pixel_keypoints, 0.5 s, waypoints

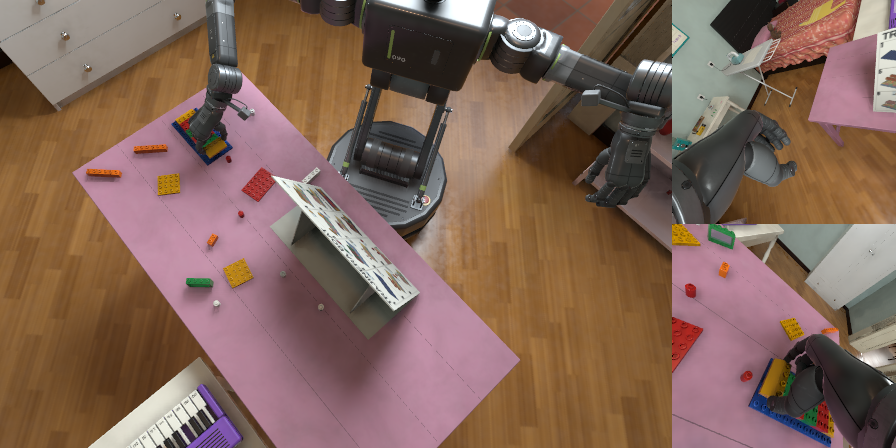R -362 -234 1338, -2 36 93, -75 61 -25, 39, tips 15 10 124, 14 82 125, 6 45 62, -10 43 56, -22 42 51. L 519 -73 918, -3 36 93, 7 -93 37, 26, tips 15 -26 124, 21 -67 126, 4 -67 125, -12 -68 122, -28 -70 109. Base. Camera 1223, 3 -37 -93

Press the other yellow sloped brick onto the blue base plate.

R368351516384379513372391516t503535493i505466492m500499501r500500500l501499501 L791401500t500500500i500500500m500500500r500499500l500500500 B500500500
